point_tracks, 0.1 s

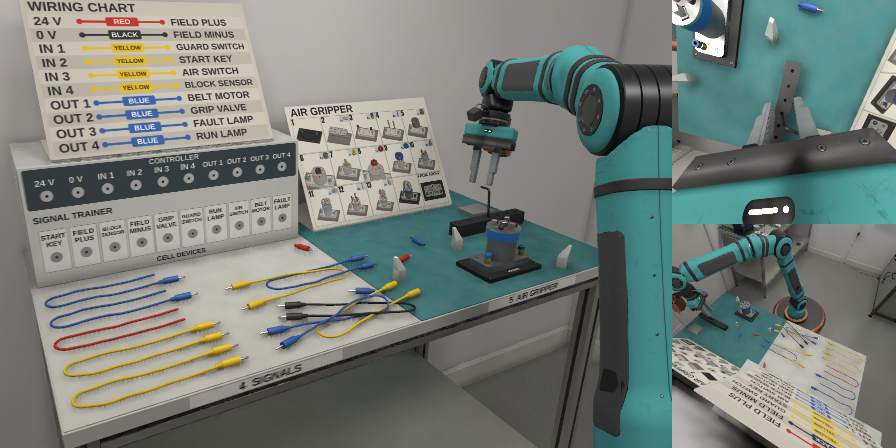R 333 -104 1315, -18 98 10, -84 -21 50, 28. Base. Camera 485, 2 -94 -35
0: (491.3, 125.6, 1.303)
1: (490.8, 179.6, 1.303)
2: (470.4, 176.1, 1.327)
base: (0.000, 0.000, 0.000)

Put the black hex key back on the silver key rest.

0: (479.6, 127.0, 1.314)
1: (489.6, 179.5, 1.311)
2: (468.5, 179.1, 1.311)
